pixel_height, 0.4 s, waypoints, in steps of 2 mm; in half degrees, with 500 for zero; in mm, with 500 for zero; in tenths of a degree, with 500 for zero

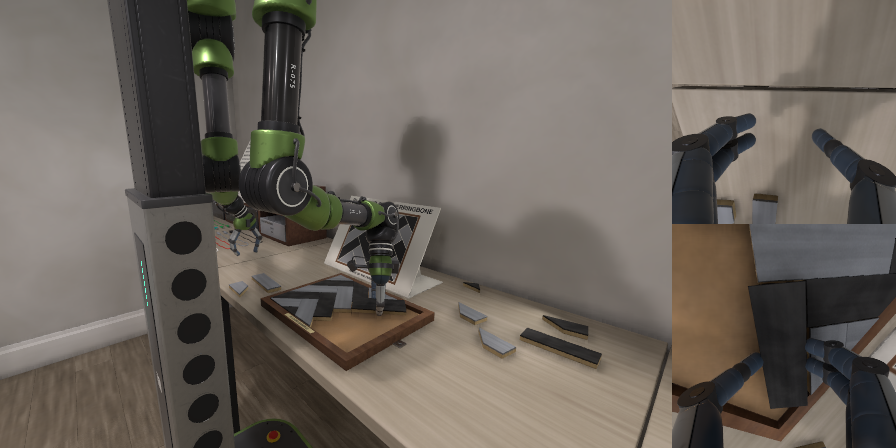R 113 395 796, 2 97 24, 9 -24 97, 43, tips 0 -30 145, 12 30 146, -12 30 147. L -367 374 1229, -2 100 -2, 82 3 57, 59, tips 0 39 146, 12 -38 146, -12 -38 146. Base. Camera 1235, 0 21 98, 100 1 0

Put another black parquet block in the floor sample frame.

R378303419500500500485t500508498i500494499m500493499 L245249430500500500501t500500500 B500500500
